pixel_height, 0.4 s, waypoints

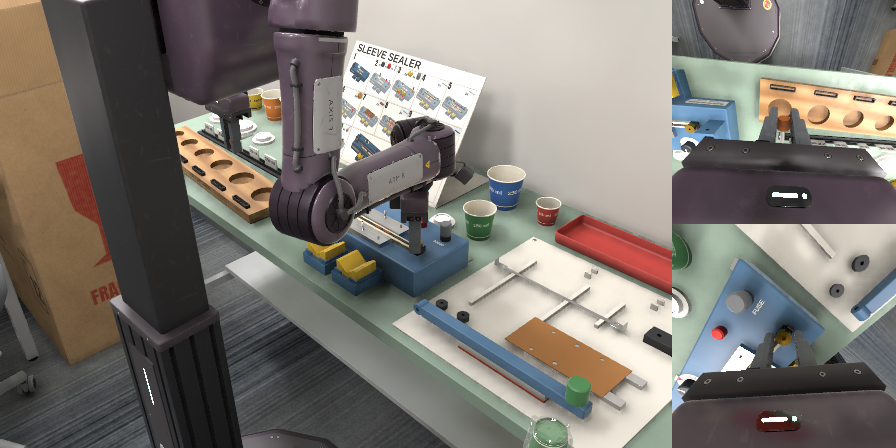R 107 699 1068, 0 100 0, -12 0 -99, 29. L -257 614 1350, 0 100 -1, -64 0 77, 17. Base. Camera 779, -3 52 85, 100 6 0

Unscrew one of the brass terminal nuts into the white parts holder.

R414238085500502500500 L232144165501499500483 B500500500
